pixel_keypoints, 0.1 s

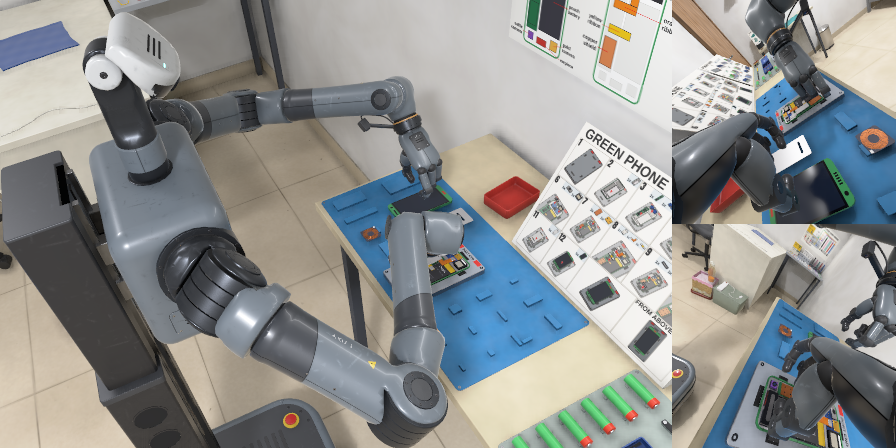R 155 93 1259, 7 73 68, -27 -64 72, 23, tips 17 19 108, 26 74 109, 6 44 75, -13 40 66. L 189 -82 1361, 11 72 69, -51 -55 66, 22, tips 17 -19 108, 26 -73 110, 6 -44 75, -13 -40 67. Base. Camera 981, -11 -72 -69

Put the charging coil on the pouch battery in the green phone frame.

R574502497577576495569552499t500500500i500500500m500500499r500500500 L579383500574438502587455498t500501500i500499500m500500500r500500500 B500500500
